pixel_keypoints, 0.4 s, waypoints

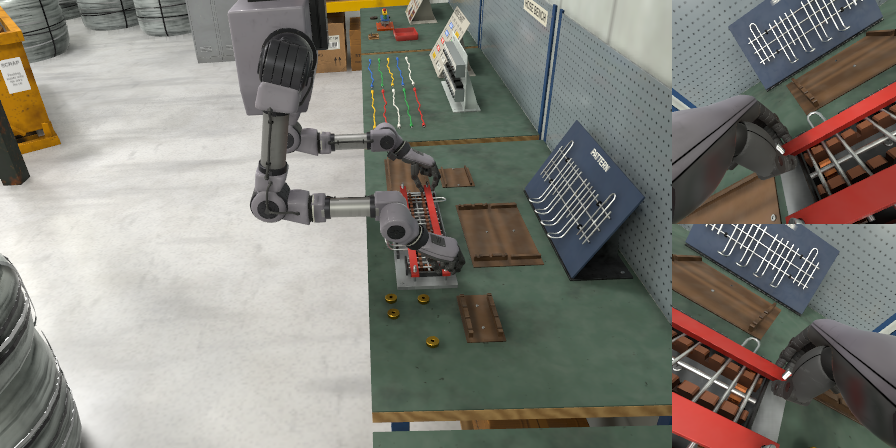R 288 117 1508, 22 75 63, 98 -17 -14, 17, tips 14 31 124, 22 63 125, 5 62 125, -12 43 56, -28 40 51. L 300 -121 1894, 21 90 39, -98 17 13, 17, tips 15 -31 125, 22 -63 126, 5 -63 126, -12 -43 56, -28 -41 51. Base. Camera 955, -7 -85 -52

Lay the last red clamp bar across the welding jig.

R603515501599567501616563500t500495500i500505500m500505500r500500500l500500500 L584393500582447500596443500t500505500i500495500m500495500r500500500l500500500
